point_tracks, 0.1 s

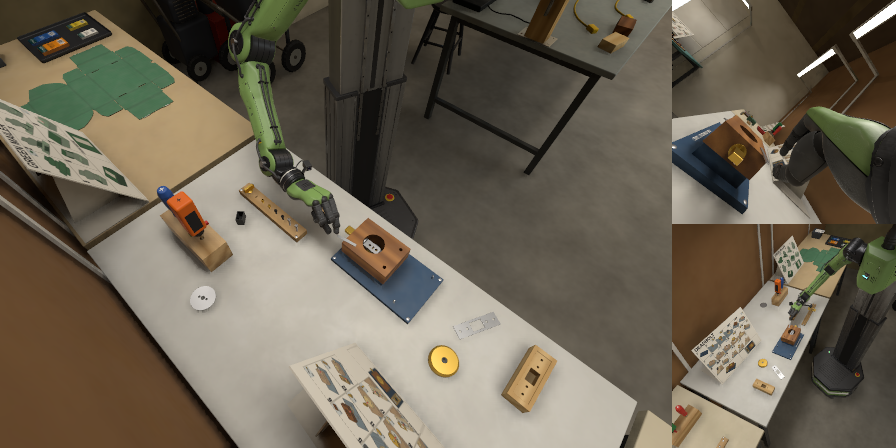R -11 11 826, 36 91 21, 56 -3 -83, 8, tips 15 30 124, 16 62 125, 6 44 74, -10 40 66. Base. Camera 806, 1 -54 -84
0: (311.8, 181.5, 0.801)
1: (327.4, 227.8, 0.838)
2: (333.7, 227.6, 0.815)
3: (0.015, 0.030, 0.124)
4: (0.016, 0.062, 0.125)
5: (0.006, 0.044, 0.074)
6: (-0.010, 0.040, 0.066)
base: (0.000, 0.000, 0.000)

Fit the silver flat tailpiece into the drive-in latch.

0: (308.5, 182.8, 0.822)
1: (325.2, 228.9, 0.845)
2: (331.0, 227.5, 0.822)
4: (0.015, 0.063, 0.126)
